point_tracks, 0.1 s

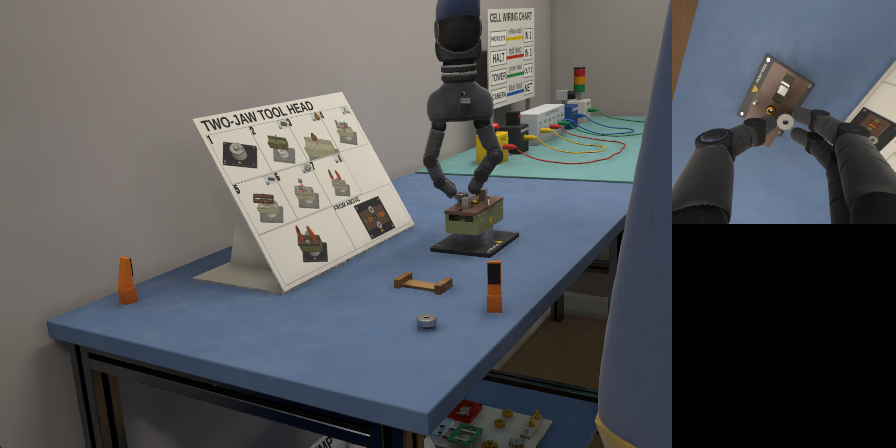R 221 -71 1293, 7 97 24, -99 4 13, 19, tips 0 -22 176, 15 20 178, -15 20 178. Camera 1233, -7 -97 -25
0: (459.1, 113.9, 1.263)
1: (472.4, 182.1, 1.290)
2: (449.7, 183.1, 1.295)
3: (0.000, -0.022, 0.176)
4: (0.015, 0.020, 0.178)
5: (-0.015, 0.020, 0.178)

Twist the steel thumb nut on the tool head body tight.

0: (459.0, 113.6, 1.265)
1: (471.1, 180.8, 1.299)
2: (450.7, 183.6, 1.288)
3: (0.000, -0.021, 0.177)
